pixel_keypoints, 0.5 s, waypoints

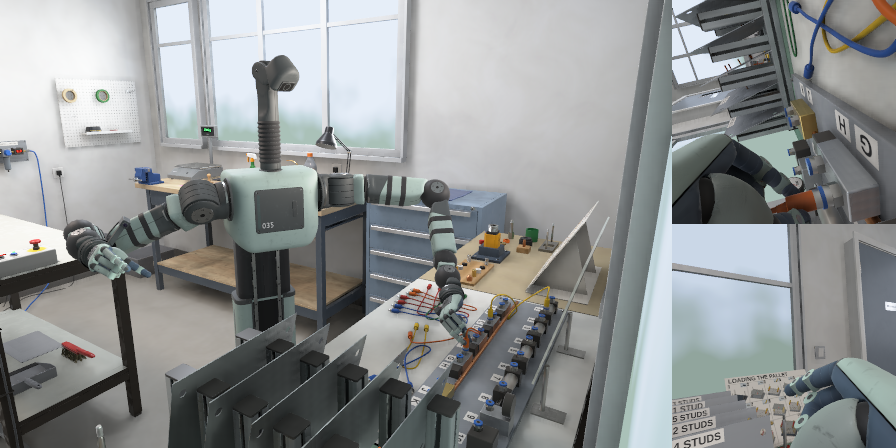R -388 91 904, 89 44 -11, -2 -22 -98, 56, tips 13 -8 104, 13 86 105, 5 37 63, -8 34 56. L 317 283 1139, 47 73 -50, 70 4 72, 2, tips 11 -30 104, 13 -52 106, 5 -38 53, -8 -36 47. Base. Camera 632, -1 -97 -25

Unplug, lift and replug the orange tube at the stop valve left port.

R251527500306571484296566516t500521500i500479500m501500500r500500500 L595602505627659508620662504t501507500i499494500m500500500r500500500 B500500500
